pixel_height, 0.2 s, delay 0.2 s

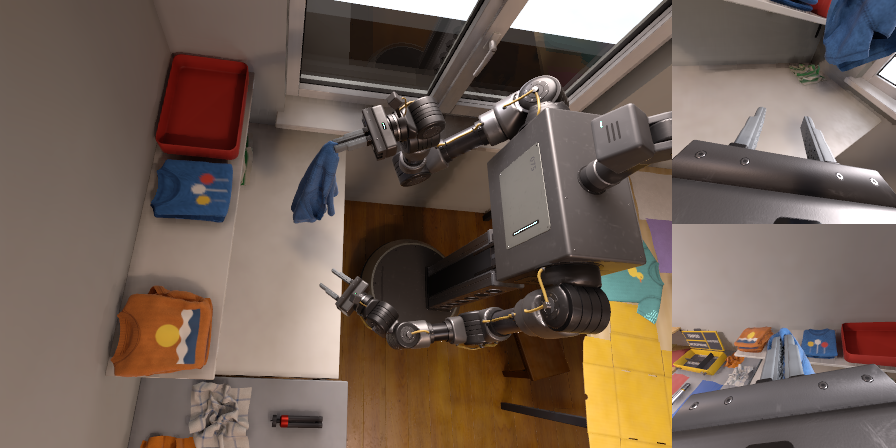R 115 752 457, -93 21 -29, -30 -1 95, 4. L 152 1203 241, -72 35 60, 63 -4 78, 50. Base. Camera 1434, 13 93 33, 99 -14 0

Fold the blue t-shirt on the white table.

R339141696498501502502 L326264230508522511500
